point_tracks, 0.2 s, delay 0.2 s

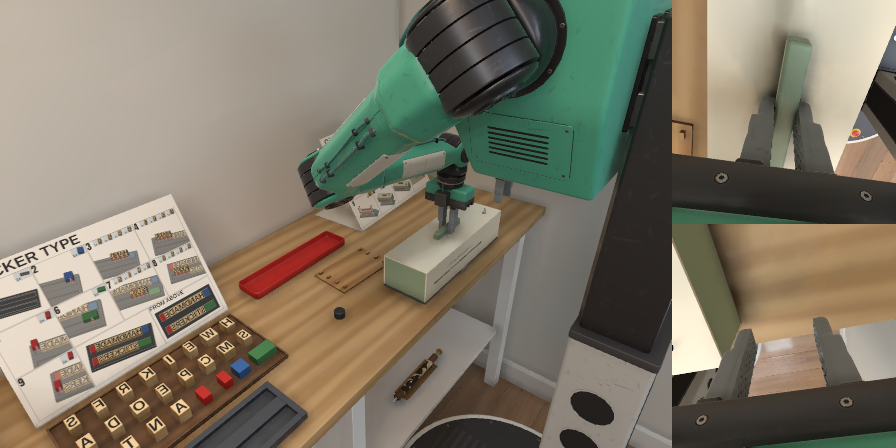R 479 -83 1294, 4 87 50, 69 -39 62, 46. L 286 8 1159, 5 87 49, 74 29 -60, 16. Base. Camera 694, -5 -87 -49
0: (507.9, 154.7, 1.234)
1: (496.3, 198.1, 1.274)
2: (506.9, 190.1, 1.314)
10: (449.3, 183.4, 1.101)
11: (452.2, 228.1, 1.149)
12: (439.8, 224.0, 1.170)
base: (0.000, 0.000, 0.000)

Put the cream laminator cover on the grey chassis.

0: (507.9, 154.6, 1.234)
1: (496.3, 198.0, 1.273)
2: (506.9, 190.0, 1.314)
10: (449.5, 183.3, 1.101)
11: (455.0, 228.9, 1.144)
12: (437.4, 223.1, 1.175)
